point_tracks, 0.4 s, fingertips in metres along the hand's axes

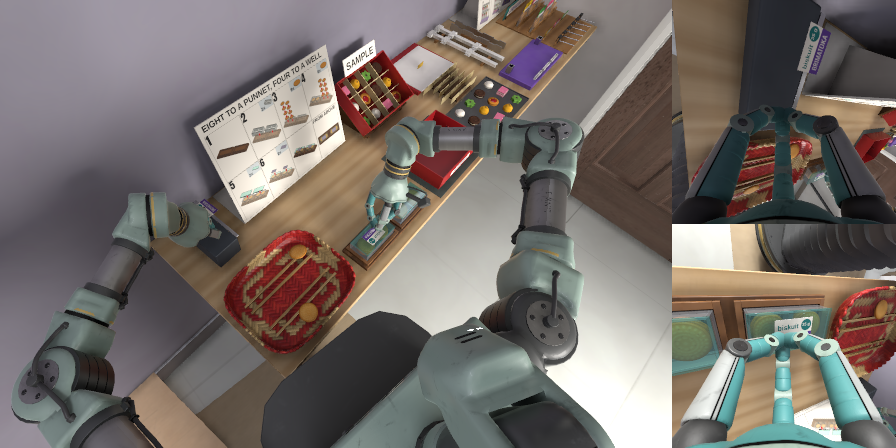R 108 1 960, -20 80 57, -88 10 -45, 0, tips 0 -6 145, 4 3 144, -7 2 147. L -297 13 887, 12 12 99, -14 -98 13, 0, tips 0 5 147, 6 -2 146, -3 -4 147. Base. Camera 873, 5 -53 -85
0: (390.5, 183.3, 0.891)
1: (380.3, 223.1, 0.964)
2: (373.8, 223.9, 0.955)
3 thumb: (0.000, -0.006, 0.145)
4 index: (0.004, 0.003, 0.144)
5 middle: (-0.007, 0.002, 0.147)
10: (183.0, 222.5, 0.769)
11: (208.8, 224.3, 0.889)
12: (209.6, 232.6, 0.886)
13 thumb: (0.000, 0.005, 0.147)
14 index: (0.006, -0.002, 0.146)
15 middle: (-0.003, -0.004, 0.147)
base: (0.000, 0.000, 0.000)

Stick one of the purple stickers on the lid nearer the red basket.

0: (390.4, 182.7, 0.889)
1: (385.5, 221.9, 0.970)
2: (368.3, 224.0, 0.946)
3 thumb: (0.000, 0.017, 0.130)
4 index: (-0.022, -0.013, 0.120)
5 middle: (0.025, -0.014, 0.119)
10: (182.9, 222.4, 0.769)
11: (208.1, 216.0, 0.891)
12: (210.4, 240.8, 0.883)
13 thumb: (0.000, -0.022, 0.127)
14 index: (-0.025, 0.014, 0.117)
15 middle: (0.028, 0.016, 0.117)
base: (0.000, 0.000, -0.001)
